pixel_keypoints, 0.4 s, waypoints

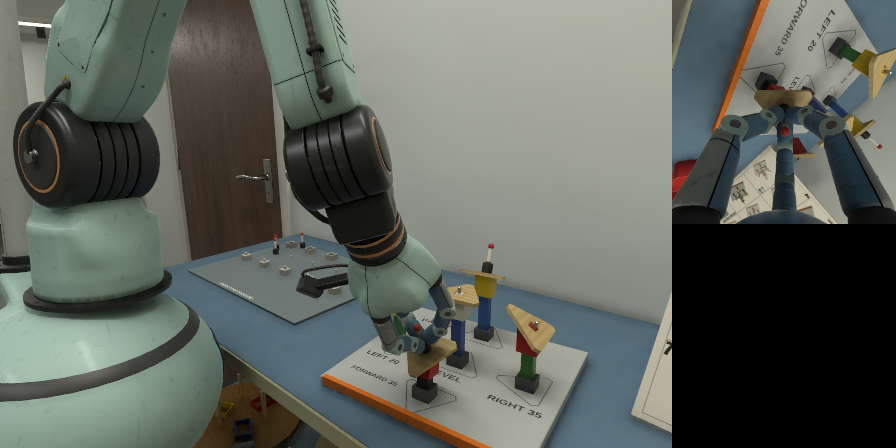R 97 130 508, 37 73 57, 53 -67 52, 2, tips 0 -9 147, 7 6 147, -8 6 147. Base. Camera 348, -4 -97 -23

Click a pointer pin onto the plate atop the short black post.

R546572488578677500585658494t500500499i499496500m502497499 B500500500
